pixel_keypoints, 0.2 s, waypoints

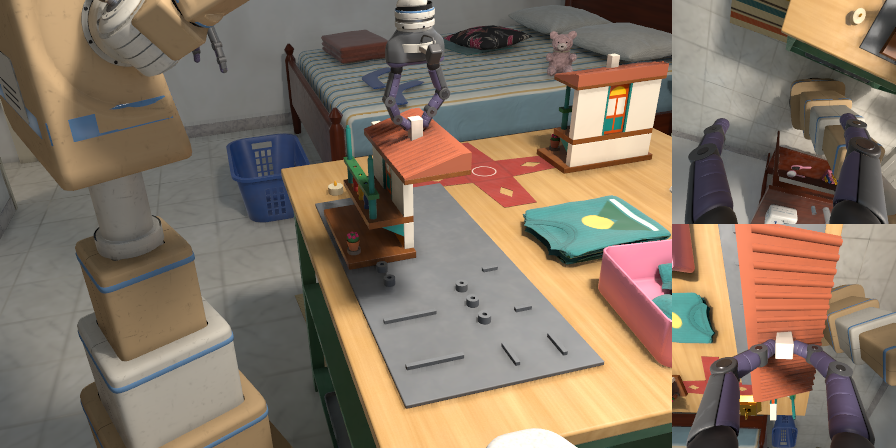R 130 -168 1022, 7 88 47, -97 16 -16, 13, tips 0 -15 145, 0 15 146. L -304 -390 1509, 7 88 47, 58 35 -74, 126, tips 0 75 146, 0 -74 147. Base. Camera 1457, -7 -88 -47

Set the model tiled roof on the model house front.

R572229519580337517568339520t500526487i500463477 L365180500387265500361250500
